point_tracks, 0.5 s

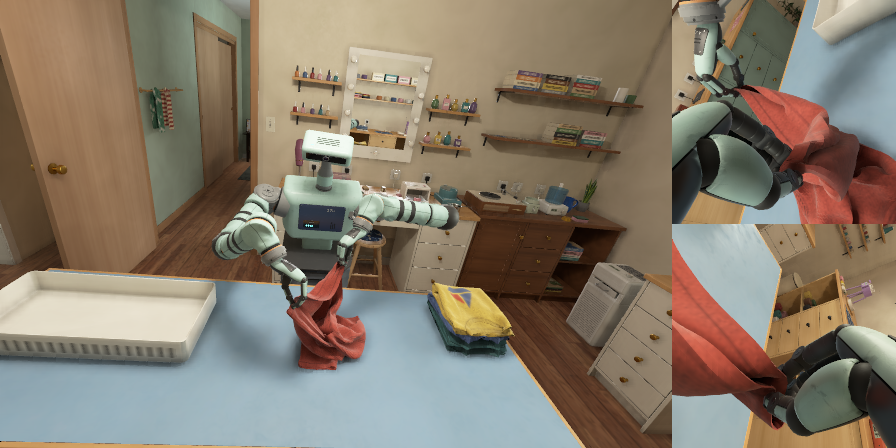R -109 200 759, -8 99 9, 96 10 -25, 0, tips 14 39 101, 18 49 104, 3 46 103. L 28 121 955, -10 95 29, 64 -16 75, 0, tips 12 -39 102, 17 -48 105, 4 -45 104. Base. Camera 1514, 11 -91 -41
0: (295.0, 255.6, 0.748)
1: (288.1, 301.7, 0.762)
2: (295.5, 303.1, 0.757)
3: (0.014, 0.039, 0.101)
4: (0.018, 0.049, 0.104)
5: (0.003, 0.046, 0.103)
10: (348.1, 225.2, 0.920)
11: (345.7, 260.4, 0.963)
12: (341.8, 262.1, 0.948)
13: (0.012, -0.039, 0.102)
14: (0.017, -0.048, 0.105)
15: (0.004, -0.045, 0.104)
base: (0.000, 0.000, 0.000)

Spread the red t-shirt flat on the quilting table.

0: (293.8, 227.8, 0.753)
1: (287.4, 274.4, 0.765)
2: (294.4, 275.6, 0.758)
3: (0.015, 0.051, 0.096)
4: (0.017, 0.038, 0.100)
5: (0.003, 0.043, 0.102)
10: (360.2, 208.8, 0.906)
11: (357.6, 246.3, 0.940)
12: (353.9, 247.4, 0.924)
13: (0.015, -0.052, 0.096)
14: (0.017, -0.034, 0.099)
15: (0.004, -0.042, 0.102)
